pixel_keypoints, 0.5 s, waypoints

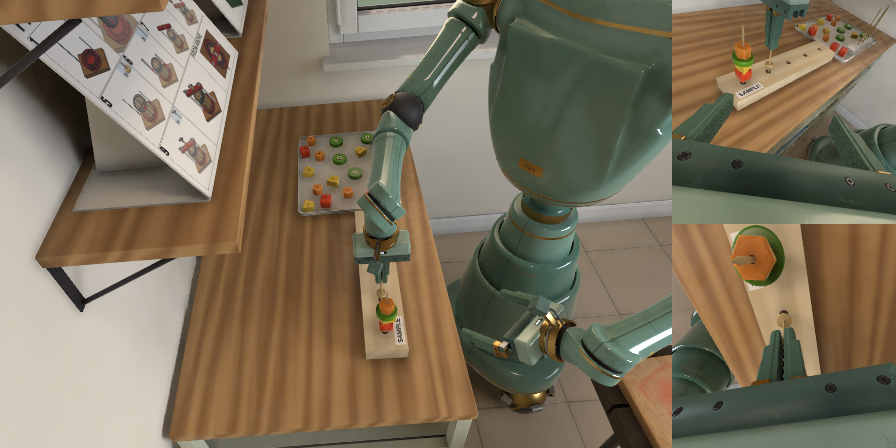R 97 113 1045, 7 69 72, -100 7 3, 3. L 281 168 898, -58 -13 81, 73 -52 44, 110. Camera 1719, -6 -69 -72

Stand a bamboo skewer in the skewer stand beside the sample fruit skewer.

R544525506547579506540580505 L710664500
